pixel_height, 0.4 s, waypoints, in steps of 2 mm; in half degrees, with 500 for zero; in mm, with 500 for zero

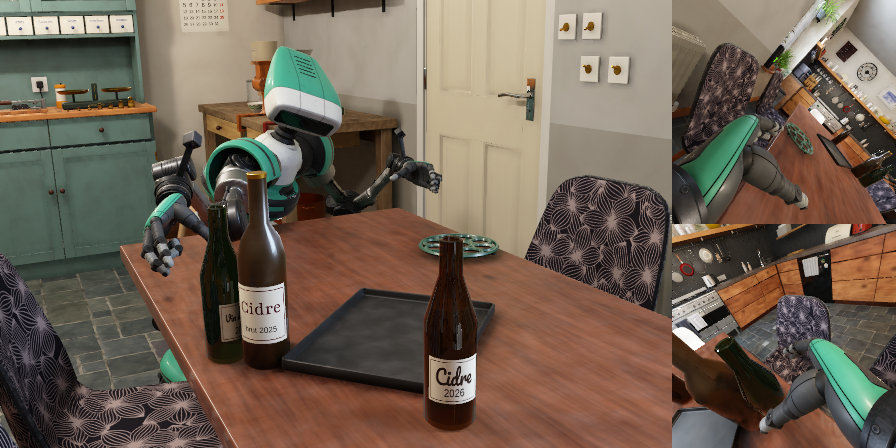R -234 329 1091, 63 59 -50, -63 0 -78, 96, tips 15 -12 123, 24 105 124, 7 107 125, -10 40 66, -22 39 59. L 204 384 1958, -38 13 -92, -92 3 39, 96, tips 15 12 123, 21 -106 124, 4 -106 125, -13 -107 122, -28 -104 102. Camera 1238, -1 25 97, 100 3 0

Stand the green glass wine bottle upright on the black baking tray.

R221286434t500500500i499500500m500500500r500500499l500500500 L412177427
